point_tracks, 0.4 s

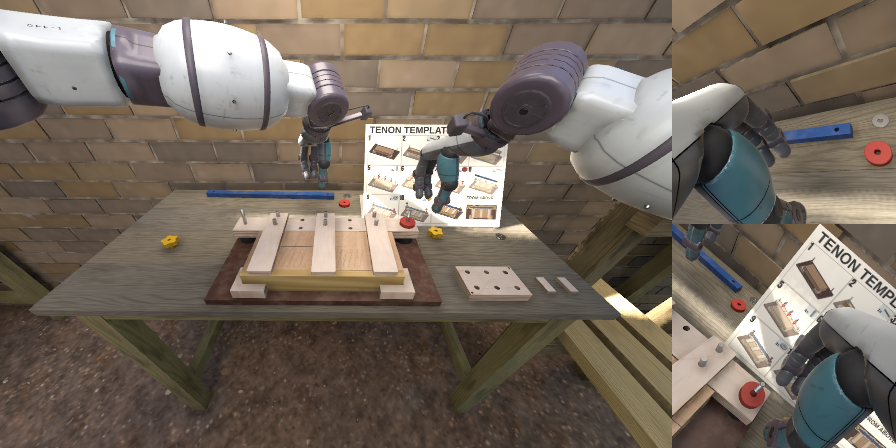R 214 -60 510, 0 80 60, -19 -59 79, 40, tips 21 28 153, 30 88 154, 6 88 155. L -56 -136 654, -1 81 59, 44 53 -72, 53, tips 21 -21 153, 30 -95 155, 6 -95 154. Camera 427, 0 -80 -60
0: (444.6, 143.2, 0.438)
1: (436.2, 203.4, 0.487)
2: (422.5, 190.4, 0.534)
3: (0.021, 0.028, 0.153)
4: (0.030, 0.088, 0.154)
5: (0.006, 0.088, 0.155)
10: (313.8, 133.7, 0.583)
11: (320.7, 181.5, 0.628)
12: (311.2, 171.9, 0.681)
13: (0.021, -0.021, 0.153)
14: (0.030, -0.095, 0.155)
15: (0.006, -0.095, 0.154)

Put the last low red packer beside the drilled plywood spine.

0: (444.5, 143.0, 0.439)
1: (436.1, 203.3, 0.487)
2: (422.4, 190.3, 0.534)
3: (0.022, 0.028, 0.153)
4: (0.030, 0.088, 0.155)
10: (333.1, 138.8, 0.631)
11: (335.5, 183.3, 0.674)
12: (331.2, 173.1, 0.732)
13: (0.022, -0.022, 0.153)
